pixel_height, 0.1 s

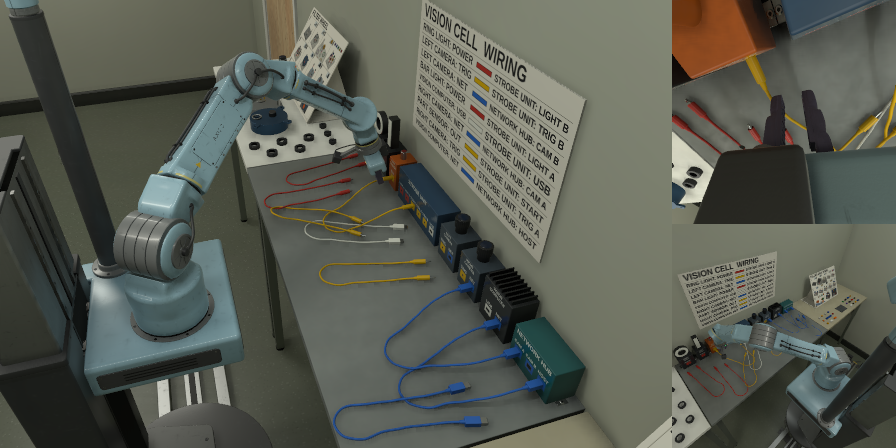R 104 799 1271, 28 96 5, 16 1 -99, 18. Base. Camera 863, -1 61 80, 100 1 0

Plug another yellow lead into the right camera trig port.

R374180063500514500500
